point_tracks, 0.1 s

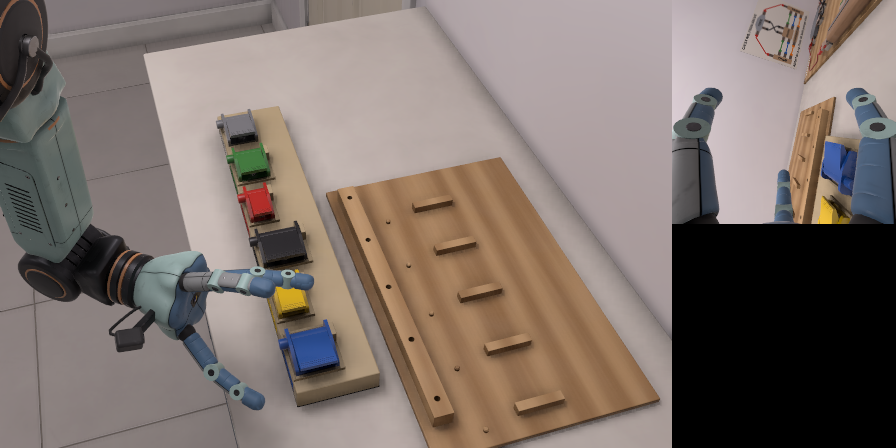R -65 102 791, 94 26 -23, 7 51 86, 142, tips 0 -82 147, 71 41 146, -71 41 147. Base. Camera 794, 0 -69 -73
0: (168.9, 289.7, 0.819)
1: (260.7, 287.0, 0.722)
2: (282.2, 350.9, 0.861)
3: (0.000, -0.082, 0.147)
4: (0.071, 0.041, 0.146)
5: (-0.071, 0.041, 0.147)
base: (0.000, 0.000, 0.000)

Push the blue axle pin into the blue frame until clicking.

0: (178.8, 272.7, 0.813)
1: (263.8, 287.9, 0.708)
2: (287.5, 344.3, 0.852)
5: (-0.071, 0.041, 0.146)
